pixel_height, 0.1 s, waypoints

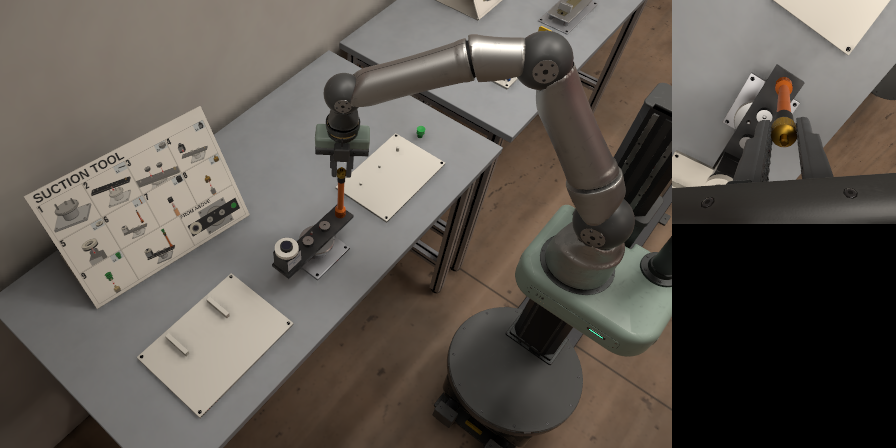R 26 1025 894, 0 100 0, 100 0 -4, 21. Base. Camera 1249, 1 81 59, 100 -1 0

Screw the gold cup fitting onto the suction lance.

R340170223500553500490 B500500500
